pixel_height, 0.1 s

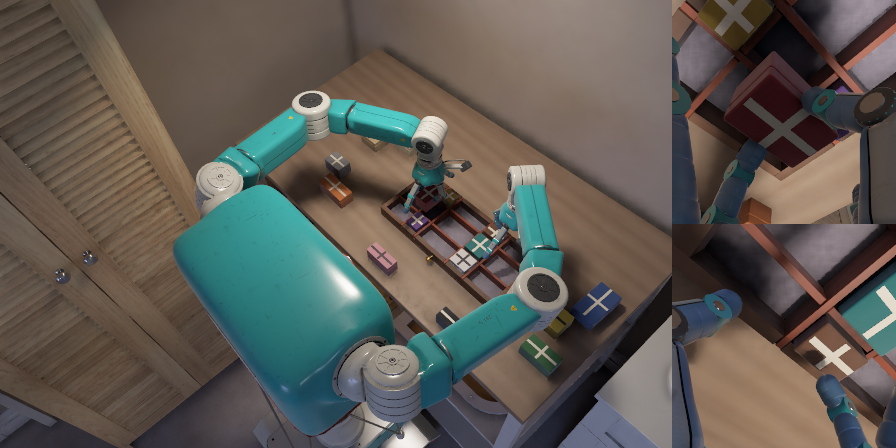R 284 1181 737, 0 100 0, -62 0 78, 67, tips 0 -40 123, 96 0 108, 0 40 123, -96 0 108. L 92 1156 868, 0 100 0, 63 0 -78, 35, tips 0 23 123, 82 0 120, 0 -25 123, -81 0 120. Base. Camera 1261, -11 82 56, 99 13 0

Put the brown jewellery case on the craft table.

R502228082500499500501t500500499i500500500r500500499 L414187107500500500485t500487495i503500498m500518493r502500501 B500500500
